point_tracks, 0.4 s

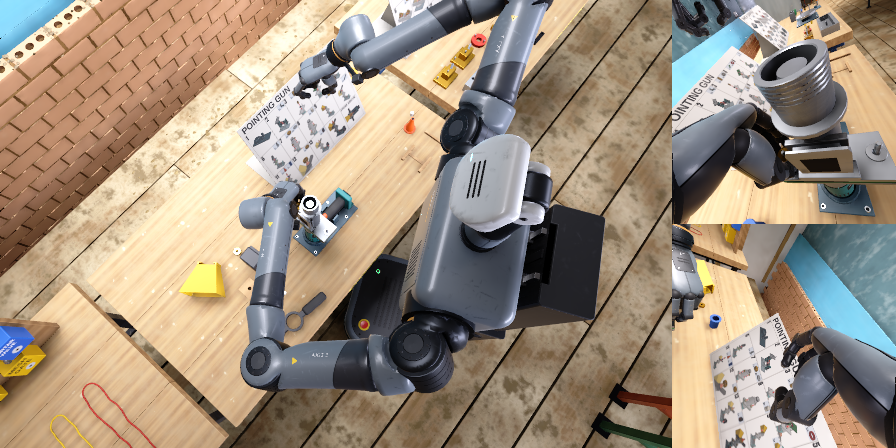R -54 -352 1120, -1 30 96, -100 5 -2, 16, tips 17 24 108, 26 68 109, 6 44 75, -13 40 66. L -112 -51 1185, 16 34 93, -27 92 -29, 17, tips 16 -31 123, 25 -65 124, 6 -64 124, -13 -40 65. Base. Camera 1302, 0 -29 -96
0: (313.1, 63.8, 1.006)
1: (321.7, 92.9, 1.121)
2: (308.5, 93.5, 1.120)
3: (0.017, 0.024, 0.108)
4: (0.026, 0.068, 0.109)
5: (0.006, 0.044, 0.075)
6: (-0.013, 0.040, 0.066)
10: (284.4, 187.6, 1.074)
11: (294.1, 211.1, 1.180)
12: (297.9, 199.4, 1.191)
13: (0.016, -0.031, 0.123)
14: (0.025, -0.065, 0.124)
15: (0.006, -0.064, 0.124)
16: (-0.013, -0.040, 0.065)
base: (0.000, 0.000, 0.000)

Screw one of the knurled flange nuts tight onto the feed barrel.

0: (313.0, 63.8, 1.006)
1: (321.6, 92.9, 1.121)
2: (308.5, 93.5, 1.120)
3: (0.017, 0.023, 0.108)
10: (286.3, 184.8, 1.077)
11: (293.7, 207.7, 1.184)
12: (298.5, 202.4, 1.189)
13: (0.018, -0.041, 0.121)
14: (0.025, -0.060, 0.123)
15: (0.006, -0.059, 0.122)
16: (-0.013, -0.040, 0.060)
